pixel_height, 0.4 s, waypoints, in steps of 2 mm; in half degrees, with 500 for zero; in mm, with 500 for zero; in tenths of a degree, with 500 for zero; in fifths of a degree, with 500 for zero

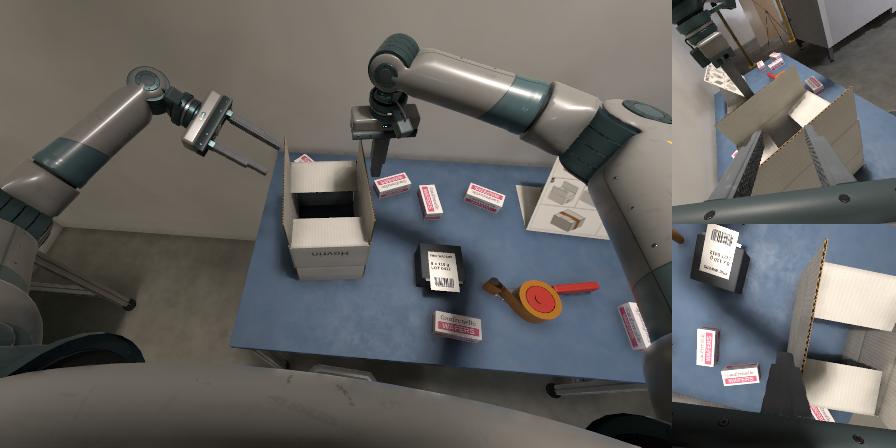R 95 539 486, 0 100 0, -100 0 -7, 0. L -150 491 481, 85 48 -23, -40 29 -87, 56. Base. Head 8 58. Camera 1625, 0 85 53, 100 0 0

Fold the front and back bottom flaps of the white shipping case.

R375169543 L270165557481480478506 B500500500
